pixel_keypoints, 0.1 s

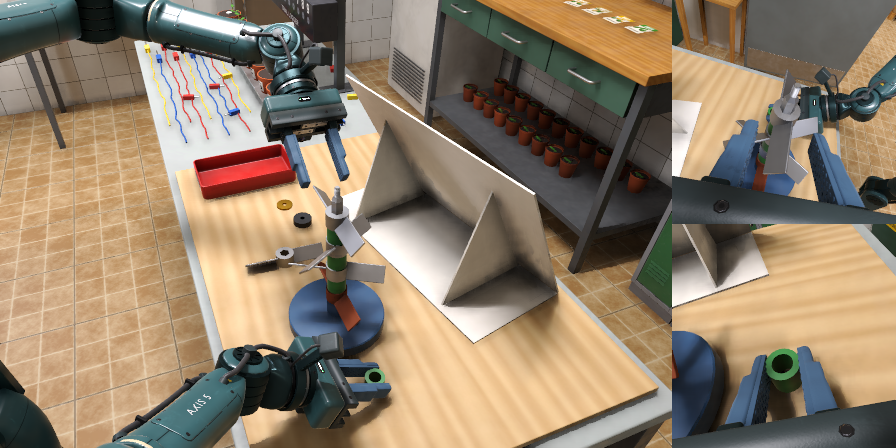R 53 215 724, 79 17 59, 40 58 -71, 26. L -17 -68 723, 30 91 -28, -92 20 -34, 47. Camera 656, 0 -77 -63

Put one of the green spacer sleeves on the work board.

R466732500534722488541740512 L468346489471465487516450482
